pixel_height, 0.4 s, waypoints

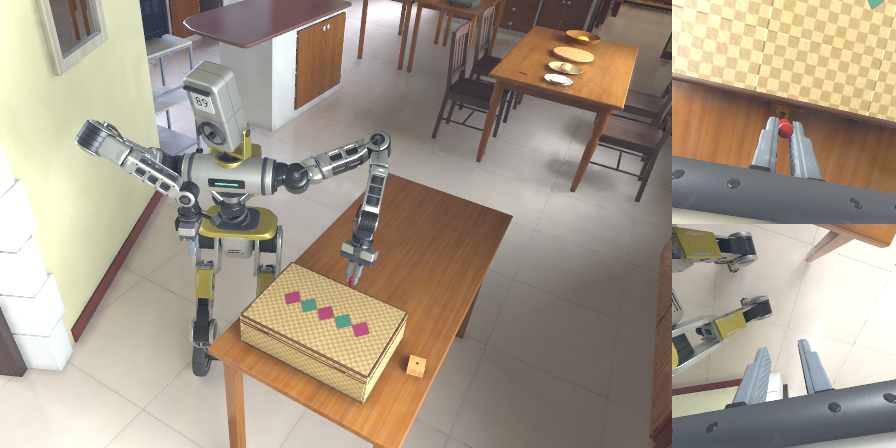R -369 1087 1272, 0 100 0, -1 0 -100, 32. L 145 1161 1251, -15 95 -27, -88 0 48, 13. Base. Camera 1287, 5 60 80, 100 -8 0

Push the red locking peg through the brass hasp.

R193247200 L350281118500500500495 B500500500
